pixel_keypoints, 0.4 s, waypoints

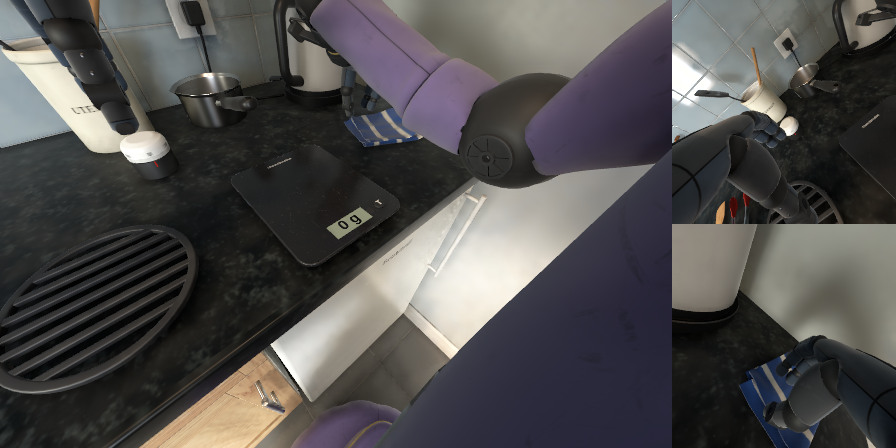R 48 -240 484, 1 62 78, 76 -52 40, 35, tips 17 15 106, 26 65 107, 7 65 107. L -179 -102 187, 0 67 74, 64 57 -51, 83, tips 17 11 104, 26 -92 107, 7 -92 107. Head -40 48. Camera 248, 0 -67 -74

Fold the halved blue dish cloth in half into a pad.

R535215480516331490538324472t500501500i500499500m500501500 L104056498284338499264280499
